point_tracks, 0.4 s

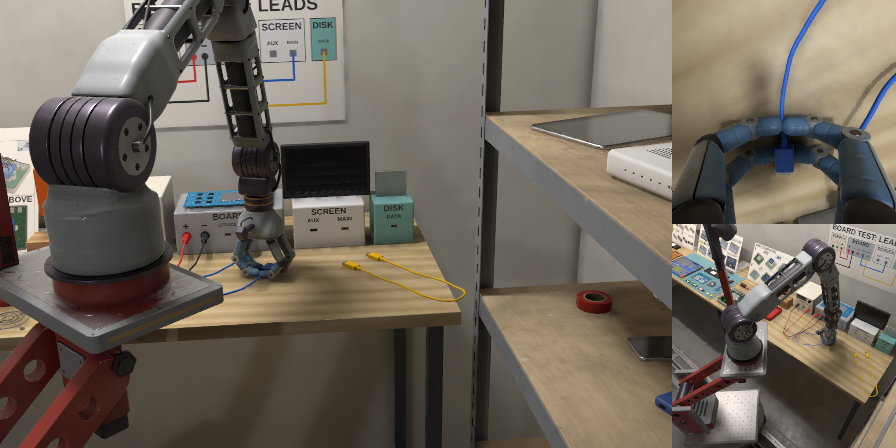R -150 109 1647, 3 95 33, -93 -9 35, 0, tips 19 -8 128, 18 6 127, -18 16 131, -18 -16 131. Base. Camera 1437, -3 -94 -33
0: (259.2, 220.6, 1.608)
1: (267.1, 275.9, 1.644)
2: (258.4, 274.8, 1.651)
3: (0.019, -0.008, 0.128)
4: (0.018, 0.006, 0.127)
5: (-0.018, 0.016, 0.131)
6: (-0.018, -0.016, 0.131)
base: (0.000, 0.000, 0.000)

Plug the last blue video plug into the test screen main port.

0: (260.8, 216.1, 1.608)
1: (268.7, 271.6, 1.643)
2: (259.9, 270.5, 1.650)
3: (0.019, -0.006, 0.127)
4: (0.018, 0.001, 0.126)
5: (-0.018, 0.001, 0.125)
6: (-0.018, 0.000, 0.125)
